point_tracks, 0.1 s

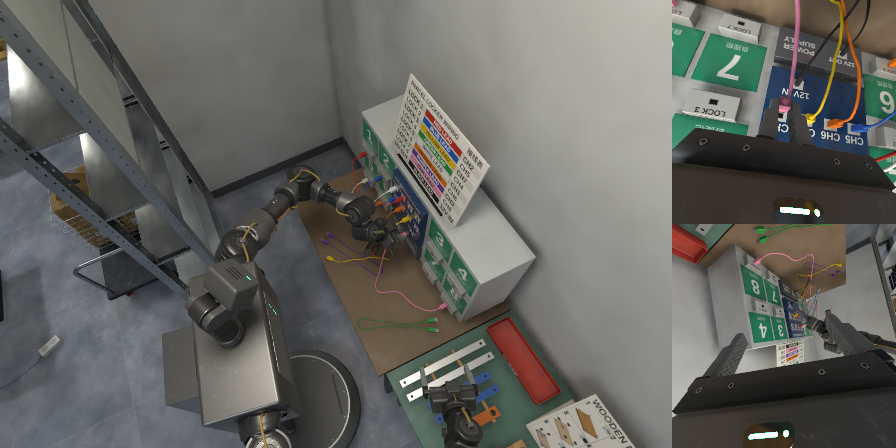R 303 411 1170, 2 -43 90, -99 8 6, 110. L 238 41 1554, 67 9 74, -42 -77 48, 15. Base. Camera 1643, -10 -49 -86
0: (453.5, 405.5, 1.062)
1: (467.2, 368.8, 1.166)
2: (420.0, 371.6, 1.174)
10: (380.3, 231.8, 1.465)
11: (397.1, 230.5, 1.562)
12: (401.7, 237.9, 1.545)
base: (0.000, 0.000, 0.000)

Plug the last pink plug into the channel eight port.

0: (453.5, 405.5, 1.062)
1: (467.1, 368.8, 1.166)
2: (420.0, 371.6, 1.174)
10: (382.0, 230.7, 1.466)
11: (399.5, 231.2, 1.560)
12: (402.2, 235.5, 1.550)
